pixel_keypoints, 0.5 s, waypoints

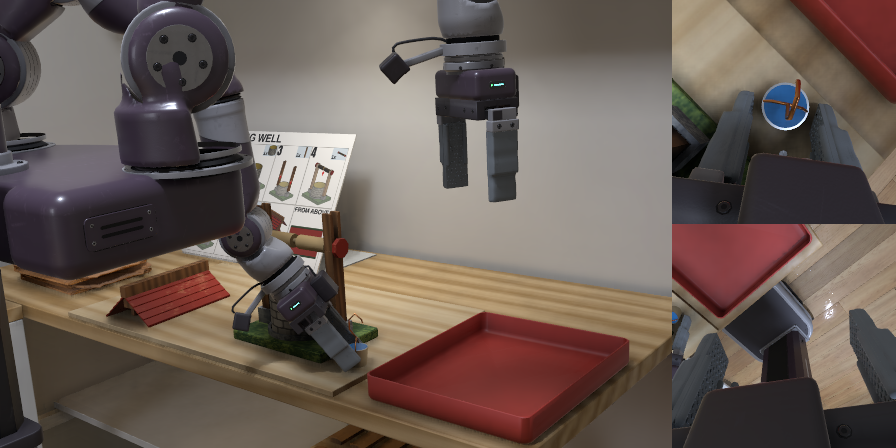R 155 -45 916, 7 97 21, 33 18 -93, 94. L 19 180 1175, 64 76 12, -9 23 -97, 45. Base. Camera 460, -7 -97 -22

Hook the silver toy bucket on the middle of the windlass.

R636272500616428500666448500 L458593500511697509513680490 B500500500
